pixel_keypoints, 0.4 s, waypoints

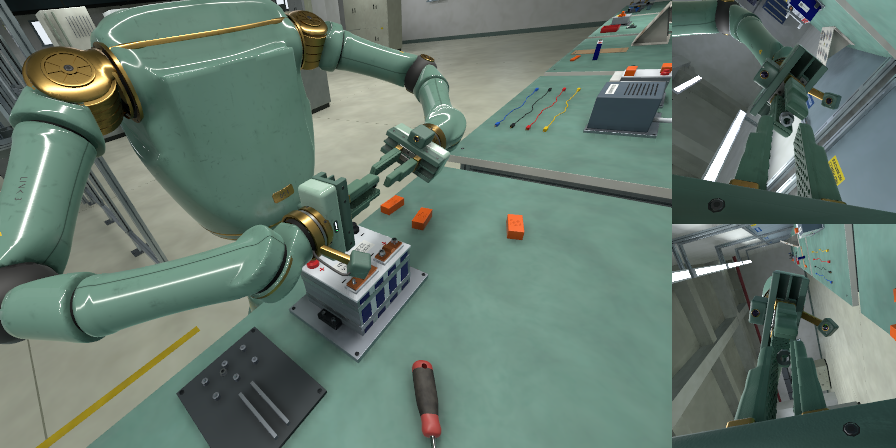R 54 -57 467, 67 -50 55, 14 81 57, 12. L 79 -82 492, -66 51 -55, 73 60 -32, 19. Base. Camera 504, -15 -81 -57

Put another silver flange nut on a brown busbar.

R479502500532432503534455497 L580390484552443484533422481
